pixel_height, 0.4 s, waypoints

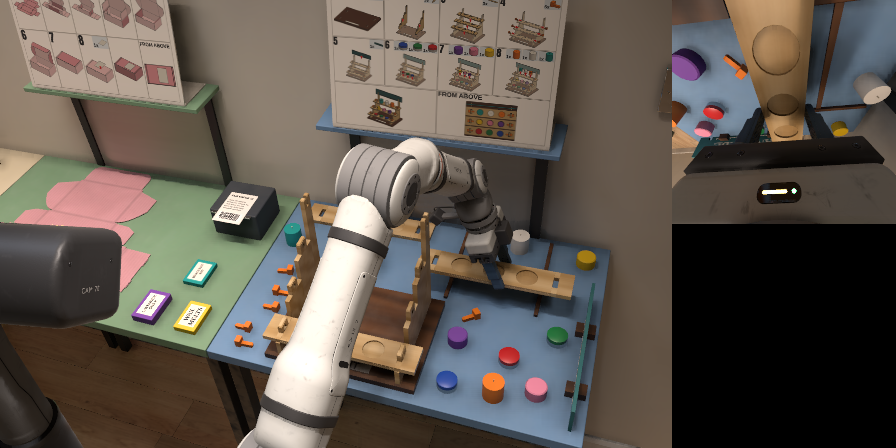R 218 1012 976, 32 94 -13, 37 0 93, 58. Base. Camera 1090, -7 66 75, 99 11 0

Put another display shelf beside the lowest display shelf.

R475206236502506503490 B500500500
